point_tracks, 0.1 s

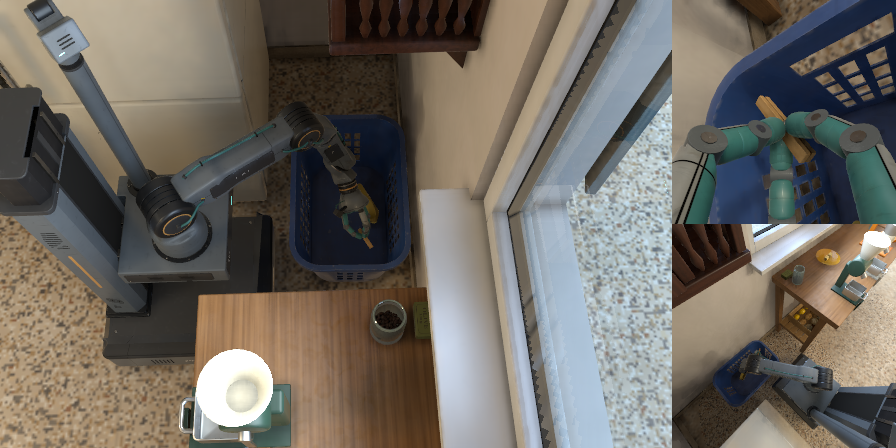R 86 30 2083, 30 89 34, -44 -18 88, 5, tips 0 -8 144, 11 4 146, -11 4 146. Camera 2212, -1 -41 -91
0: (351.1, 198.2, 2.043)
1: (364.1, 233.4, 2.072)
2: (360.4, 231.9, 2.094)
3: (0.000, -0.008, 0.144)
4: (0.011, 0.004, 0.146)
5: (-0.011, 0.004, 0.146)

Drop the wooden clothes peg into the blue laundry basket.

0: (349.7, 206.1, 2.113)
1: (364.3, 238.3, 2.150)
2: (361.2, 237.1, 2.167)
3: (0.000, -0.007, 0.144)
4: (0.003, 0.002, 0.143)
5: (-0.003, 0.003, 0.142)
